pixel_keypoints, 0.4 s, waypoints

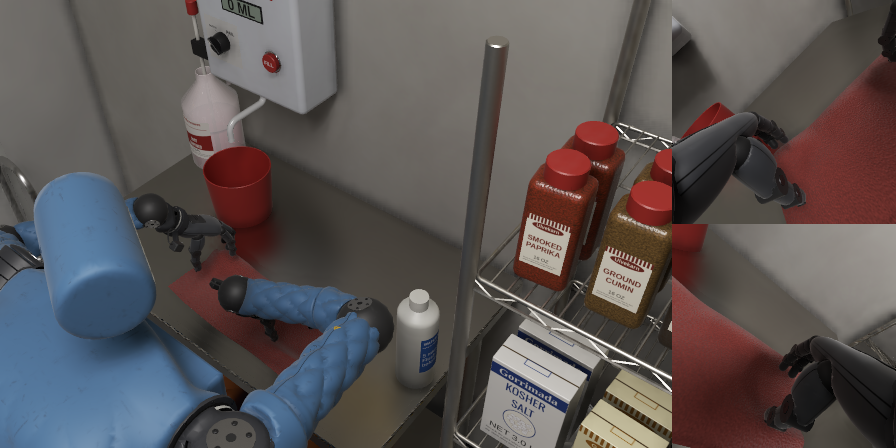R -102 216 1498, 8 74 66, 75 -48 46, 56, tips 17 10 123, 27 83 125, 6 83 125, -16 83 121. L -283 76 1628, 4 73 68, -79 45 -43, 71, tips 17 -5 125, 28 -91 126, 6 -94 125, -17 -96 121. Camera 2116, -4 -73 -68

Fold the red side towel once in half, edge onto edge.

R455610494448681495474654493t499500500i500500500m500500500r500500500 L365500512355571511393541513t500508498i500495499m500498500r500500500
